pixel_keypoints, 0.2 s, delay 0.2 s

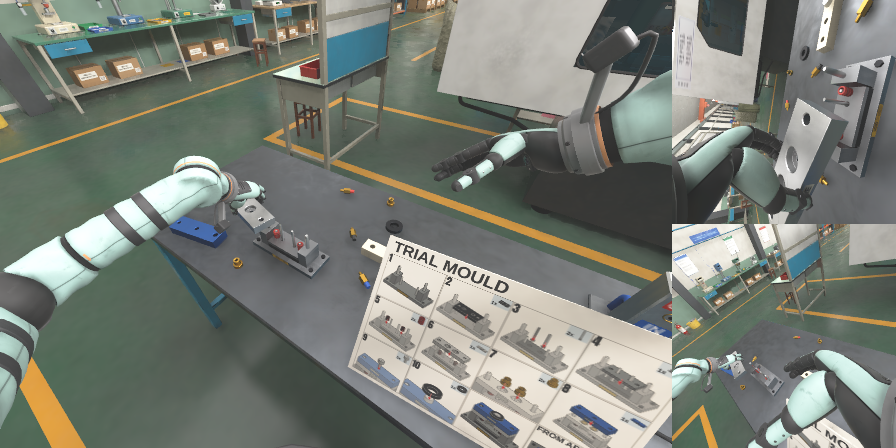R 143 -61 344, -87 42 28, 13 -34 93, 81, tips 13 -10 103, 18 89 104, 3 89 105. L -224 -46 681, -33 36 87, -74 47 -47, 49, tips 14 -8 105, 19 -70 105, 4 -70 105. Base. Camera 613, -1 -72 -69

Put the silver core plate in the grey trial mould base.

R714355499 L451446530432491519448474515t504456485i497529493m499517496 B500500500
